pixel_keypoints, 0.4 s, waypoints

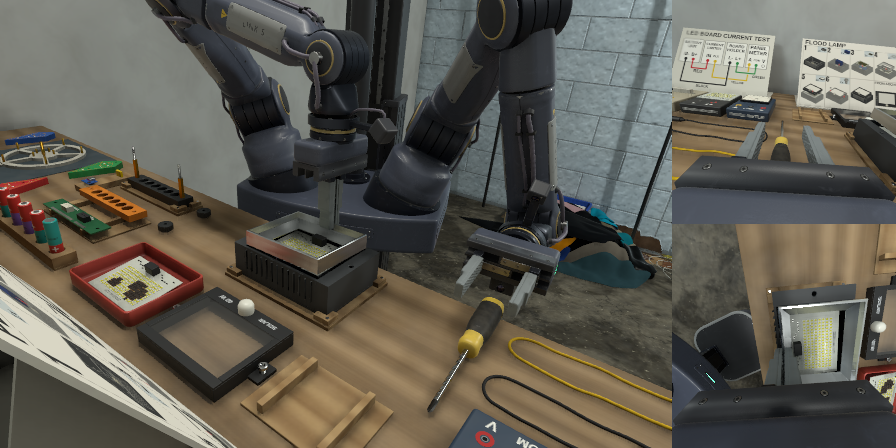R -10 -7 662, -4 93 38, -62 27 -74, 2. L 181 85 537, -56 38 -73, -83 -28 49, 53. Base. Camera 1163, 5 -90 -43

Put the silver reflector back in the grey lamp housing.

R496376498495491503488496509 L676540500 B500500500
